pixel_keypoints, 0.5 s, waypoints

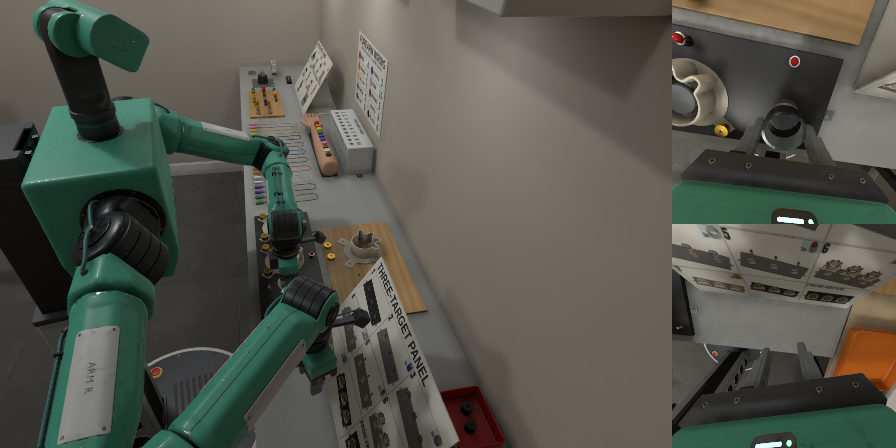R -48 287 764, -4 78 62, 48 56 -68, 38. L -130 165 1120, -4 78 63, 20 62 -76, 58. Base. Camera 900, 3 -78 -62

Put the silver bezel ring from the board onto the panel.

R473669500 L451544506453606509451579502 B500500500
